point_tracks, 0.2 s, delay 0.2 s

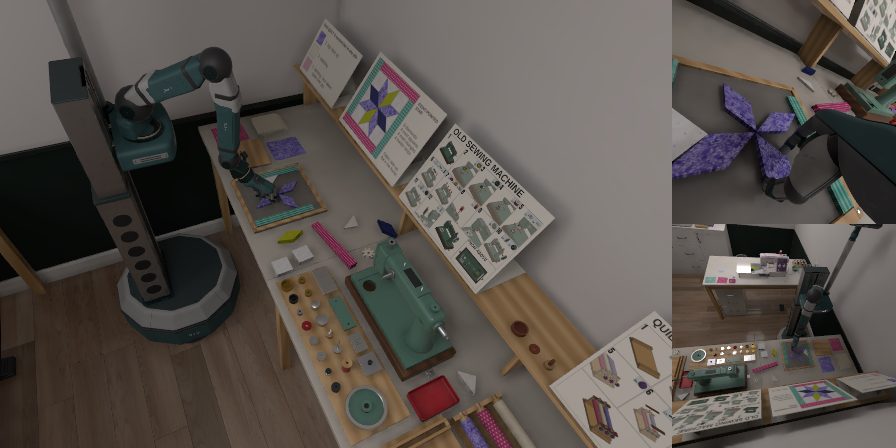R -271 -97 1687, -2 55 84, 95 28 -16, 23, tips 15 20 124, 15 73 126, 6 44 69. Base. Camera 1247, 7 -66 -75
0: (262.3, 178.8, 1.587)
1: (260.9, 196.7, 1.690)
2: (271.0, 199.7, 1.683)
3: (0.015, 0.020, 0.124)
4: (0.015, 0.073, 0.126)
5: (0.006, 0.044, 0.069)
base: (0.000, 0.000, 0.000)

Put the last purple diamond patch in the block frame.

0: (262.3, 178.7, 1.587)
1: (260.1, 196.4, 1.691)
2: (271.8, 199.9, 1.683)
3: (0.015, 0.016, 0.124)
4: (0.015, 0.078, 0.126)
